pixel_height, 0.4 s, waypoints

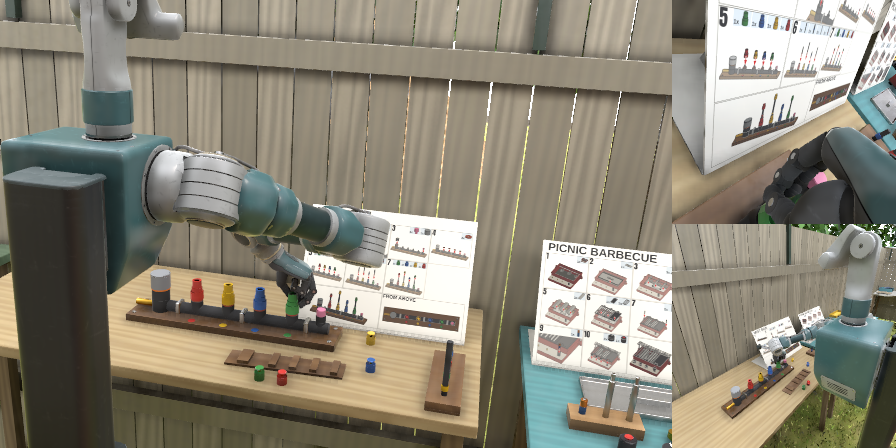R -66 659 1457, 1 100 1, 96 -1 28, 0, tips 27 50 117, 23 55 123, 5 62 125, -10 43 55, -22 42 50. Base. Camera 745, 2 30 95, 100 -5 0

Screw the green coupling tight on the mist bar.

R291302085499500501526t489470507i502518502m501511501r500498506l500499506 B500500500
